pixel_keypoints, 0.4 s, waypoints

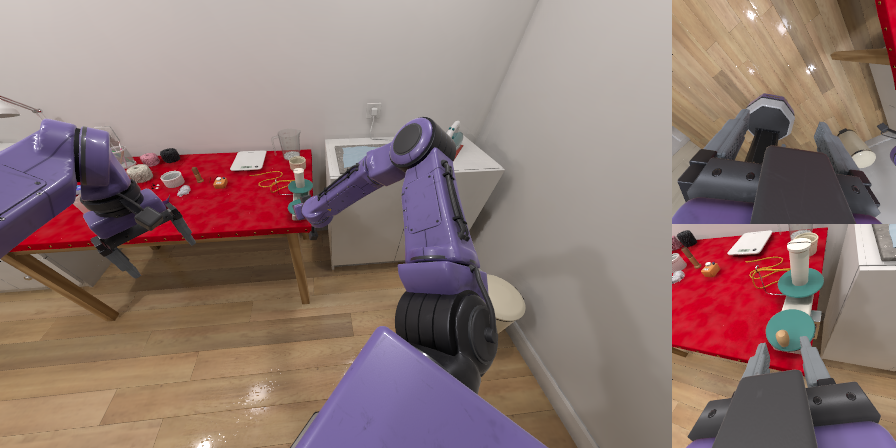R -127 -64 846, -36 -14 92, 90 -30 31, 45. L -347 58 447, 0 72 69, 64 -53 55, 94. Camera 1396, 0 -72 -69

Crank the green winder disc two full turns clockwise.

R469476565 L287472500
